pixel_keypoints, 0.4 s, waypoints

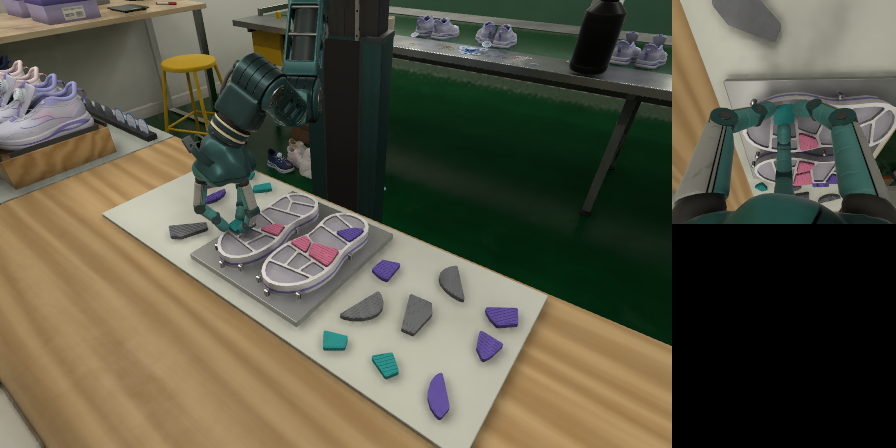R -176 -5 725, 1 81 59, 94 -22 28, 25, tips 0 -20 152, 18 11 152, -18 10 152. Base. Camera 1300, -1 -81 -59

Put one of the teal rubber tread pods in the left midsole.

R389403501389498503411491500t500499500i499500500m501500500
